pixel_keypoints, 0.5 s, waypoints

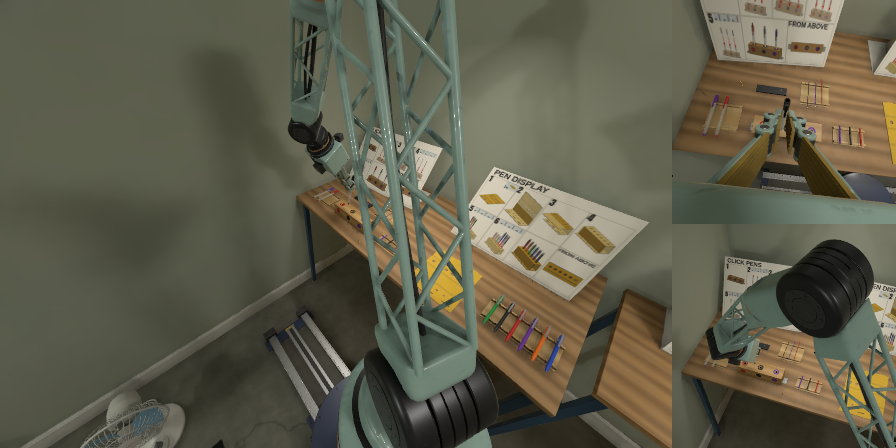R 54 -157 919, 42 39 82, 63 52 -57, 8. Camera 684, 0 -74 -67

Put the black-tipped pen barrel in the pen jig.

R499433506513450500515453508
